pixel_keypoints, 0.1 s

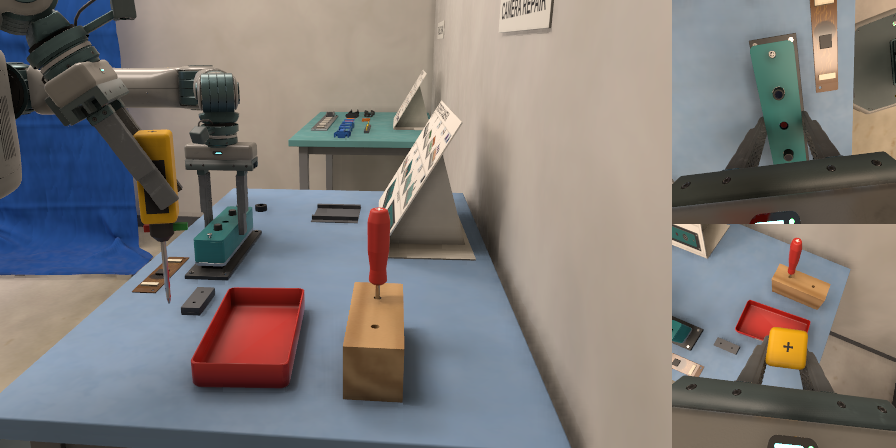R -205 -40 707, 51 79 33, 16 29 -94, 42. L -217 6 1152, 0 96 30, -99 -3 10, 56. Camera 402, 0 -96 -30

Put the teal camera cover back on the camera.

R268322505334440498329455512 L386414500373502499406504500
